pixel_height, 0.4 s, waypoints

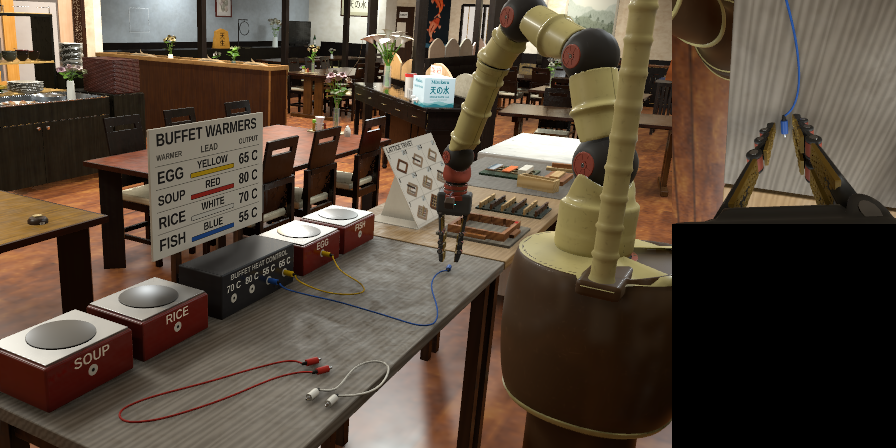R 344 620 1853, 0 100 0, -96 0 29, 27. Base. Camera 674, 1 28 96, 100 -4 0

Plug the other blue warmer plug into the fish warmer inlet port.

R448262026500499500500 B500500500
